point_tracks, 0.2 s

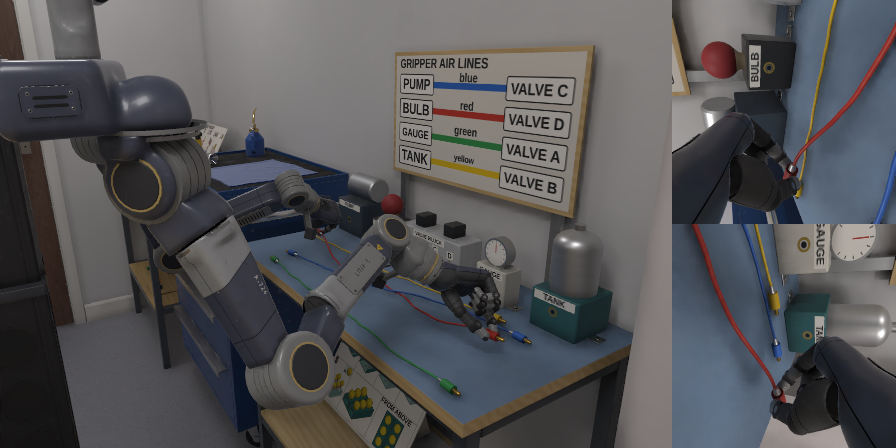R 260 183 896, 45 83 -32, 79 -20 58, 1, tips 15 36 124, 16 60 125, 6 44 69, -9 40 61, -21 39 55. L -42 19 1398, -25 48 84, -93 12 -34, 3, tips 16 -34 125, 16 -59 126, 7 -45 63, -10 -43 57, -22 -42 51. Base. Camera 495, -2 -95 -30
0: (449.8, 269.4, 0.934)
1: (482.3, 331.5, 0.890)
2: (489.9, 327.5, 0.902)
3: (0.015, 0.036, 0.124)
4: (0.016, 0.060, 0.125)
5: (0.006, 0.044, 0.069)
6: (-0.009, 0.040, 0.061)
7: (-0.021, 0.039, 0.055)
10: (329.8, 207.5, 1.297)
11: (315.2, 230.4, 1.394)
12: (323.2, 229.4, 1.402)
13: (0.016, -0.034, 0.125)
14: (0.016, -0.059, 0.126)
15: (0.007, -0.045, 0.063)
16: (-0.010, -0.043, 0.057)
17: (-0.022, -0.042, 0.051)
base: (0.000, 0.000, 0.000)

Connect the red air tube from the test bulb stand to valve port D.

0: (429.8, 253.9, 0.913)
1: (467.3, 314.4, 0.876)
2: (473.3, 310.3, 0.890)
3: (0.016, 0.045, 0.122)
4: (0.017, 0.051, 0.123)
5: (0.006, 0.044, 0.066)
6: (-0.009, 0.040, 0.059)
7: (-0.021, 0.039, 0.054)
10: (328.5, 204.3, 1.287)
11: (318.6, 227.0, 1.390)
12: (326.1, 226.3, 1.394)
13: (0.017, -0.044, 0.122)
14: (0.017, -0.050, 0.123)
15: (0.007, -0.045, 0.064)
16: (-0.010, -0.042, 0.056)
17: (-0.021, -0.041, 0.051)
